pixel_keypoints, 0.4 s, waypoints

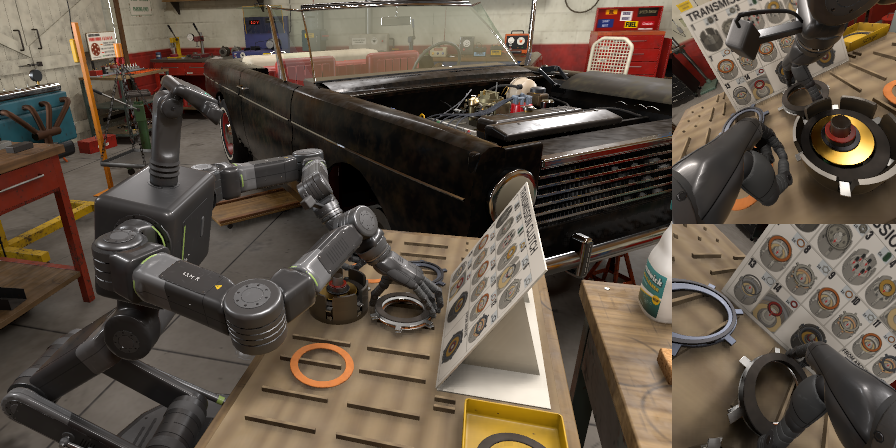R 151 180 1080, 3 92 40, 99 3 -15, 96, tips 15 -22 117, 21 110 122, 4 117 118, -13 107 121, -28 105 102. L 32 118 1201, -6 99 11, -96 -9 27, 0, tips 17 -40 106, 19 -50 107, 7 -44 68, -10 -41 60, -21 -41 55. Base. Camera 642, -3 -92 -40

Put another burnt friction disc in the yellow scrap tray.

R567554478540626479594629479t500501500i499494502m500500500r500499500l500500501 L515498500508570499516571499t501498499i500501499m500500501r499501501l500500500 B500500500
